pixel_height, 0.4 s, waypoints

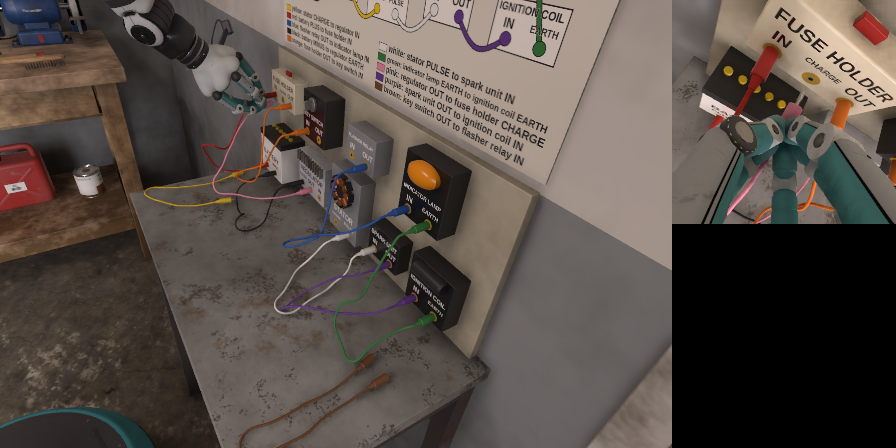R -152 331 879, 63 68 36, 29 22 -93, 5, tips 0 -9 148, 7 -1 148, 5 10 148, -7 10 146, -11 -5 146. Base. Camera 553, 3 59 80, 100 -5 0

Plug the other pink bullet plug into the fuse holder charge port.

R260100222499501502495t500511494i485503491m492485490r506490494l511505494
